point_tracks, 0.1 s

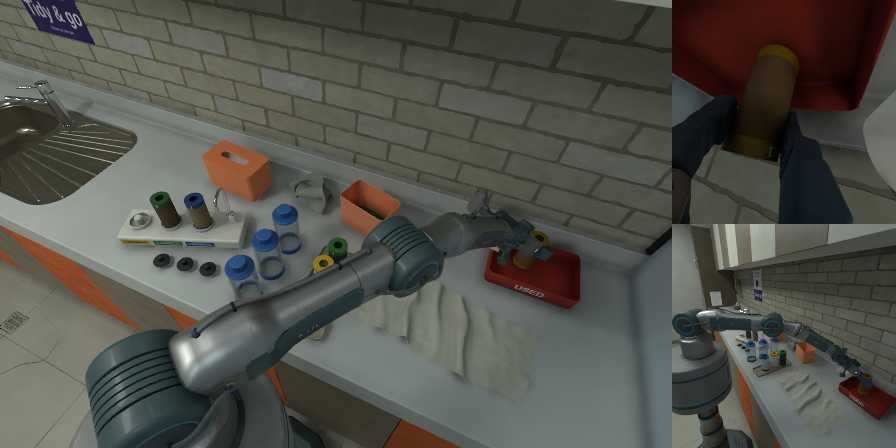R 552 44 1031, 64 11 76, -54 -64 54, 55. Base. Camera 901, 1 -65 -76
0: (515.8, 234.7, 0.939)
1: (537.0, 246.9, 1.011)
2: (515.6, 229.7, 1.051)
base: (0.000, 0.000, 0.000)

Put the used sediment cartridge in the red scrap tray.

0: (514.8, 235.9, 0.944)
1: (534.6, 246.8, 1.018)
2: (516.0, 231.8, 1.053)
